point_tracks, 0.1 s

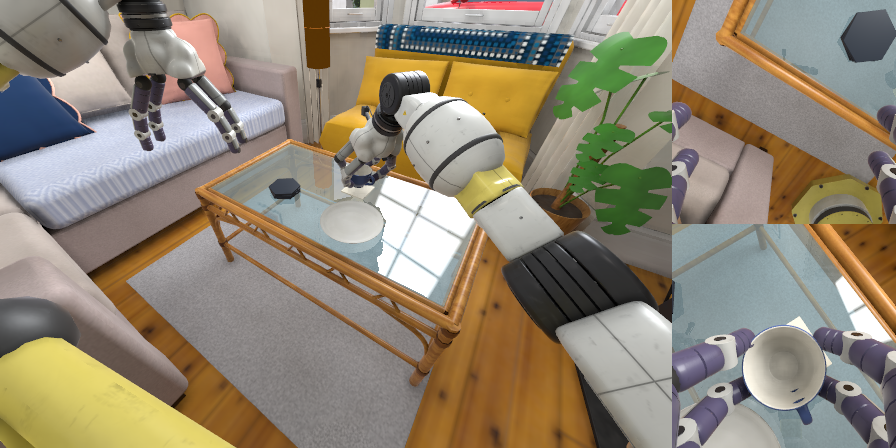R 81 -177 874, -21 35 91, 91 -26 32, 63, tips 30 -44 234, 29 45 234, -29 43 234, -29 -43 234. L -380 -228 677, 0 73 68, 100 4 -4, 202, tips 29 117 235, 29 -117 234, -29 -117 234, -29 117 234. Camera 974, 0 -73 -68
0: (370.1, 151.0, 0.765)
1: (347.6, 174.5, 0.861)
2: (368.6, 169.9, 0.887)
3: (0.030, -0.044, 0.234)
4: (0.029, 0.045, 0.234)
5: (-0.029, 0.043, 0.234)
6: (-0.029, -0.043, 0.234)
10: (174.6, 89.7, 0.595)
11: (234.3, 139.5, 0.672)
12: (154.0, 137.4, 0.681)
13: (0.029, 0.117, 0.235)
14: (0.029, -0.117, 0.234)
15: (-0.029, -0.117, 0.234)
16: (-0.029, 0.117, 0.234)

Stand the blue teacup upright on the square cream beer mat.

0: (369.5, 155.7, 0.787)
1: (350.3, 176.8, 0.889)
2: (367.4, 172.8, 0.908)
3: (0.029, -0.037, 0.232)
4: (0.029, 0.035, 0.232)
5: (-0.029, 0.035, 0.232)
6: (-0.029, -0.035, 0.232)
10: (174.5, 89.7, 0.595)
11: (234.3, 139.4, 0.672)
12: (154.0, 137.5, 0.681)
